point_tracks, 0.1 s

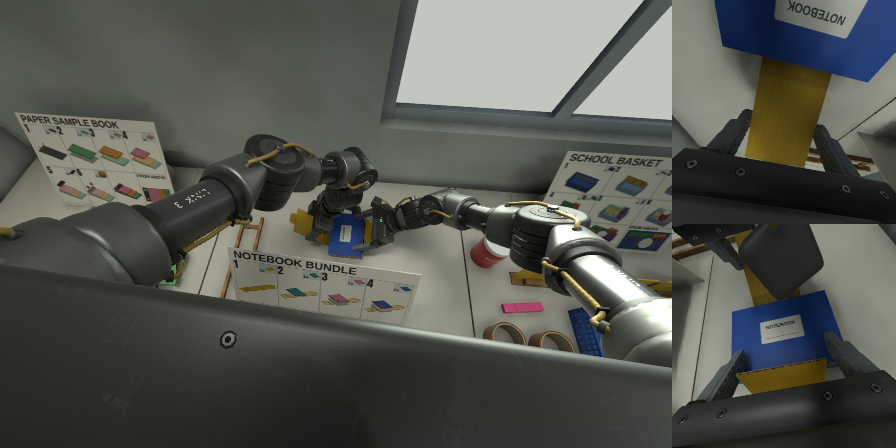R 70 26 872, -71 26 65, 11 -88 47, 99. L -76 2 859, -46 37 81, -12 88 -47, 79. Base. Head 9 62. Camera 823, 0 -47 -88
0: (389.0, 221.2, 0.793)
1: (355.7, 248.7, 0.844)
2: (358.4, 214.9, 0.900)
10: (327.4, 207.5, 0.762)
11: (308.1, 238.0, 0.836)
12: (313.1, 210.0, 0.882)
base: (0.000, 0.000, 0.000)
head: (0.149, 1.081)

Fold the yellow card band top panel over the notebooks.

0: (388.4, 221.4, 0.795)
1: (355.2, 248.9, 0.845)
2: (357.9, 215.2, 0.901)
10: (327.2, 207.4, 0.762)
11: (308.3, 237.6, 0.837)
12: (313.2, 210.4, 0.882)
